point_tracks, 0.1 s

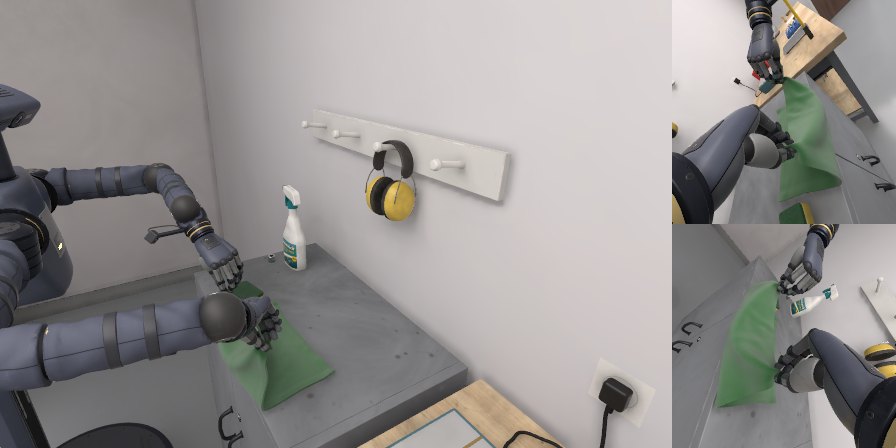R -148 234 769, 32 75 59, -25 -53 81, 2, tips 13 36 126, 21 53 126, 4 54 126, -12 47 122, -27 49 109. L -270 159 942, 24 91 35, -65 -12 75, 0, tips 15 -37 126, 22 -53 126, 3 -49 126, -13 -47 122, -28 -49 109. Camera 645, 0 -92 -39
0: (232.0, 302.7, 0.699)
1: (261.1, 344.8, 0.760)
2: (260.0, 336.2, 0.778)
3: (0.013, 0.036, 0.126)
4: (0.021, 0.053, 0.126)
5: (0.004, 0.054, 0.126)
6: (-0.012, 0.047, 0.122)
7: (-0.027, 0.049, 0.109)
10: (206.6, 244.5, 0.900)
11: (222.3, 287.2, 0.949)
12: (225.8, 289.2, 0.934)
13: (0.015, -0.037, 0.126)
14: (0.022, -0.053, 0.126)
15: (0.003, -0.049, 0.126)
16: (-0.013, -0.047, 0.122)
17: (-0.028, -0.049, 0.109)

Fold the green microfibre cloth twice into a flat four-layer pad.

0: (247.7, 302.4, 0.717)
1: (274.5, 343.3, 0.779)
2: (273.3, 335.7, 0.796)
3: (0.016, 0.047, 0.123)
4: (0.020, 0.045, 0.123)
5: (0.004, 0.049, 0.124)
7: (-0.027, 0.050, 0.109)
10: (219.1, 245.7, 0.918)
11: (233.6, 287.6, 0.967)
12: (237.3, 289.6, 0.952)
13: (0.016, -0.047, 0.123)
14: (0.021, -0.045, 0.124)
15: (0.004, -0.045, 0.124)
17: (-0.028, -0.050, 0.109)
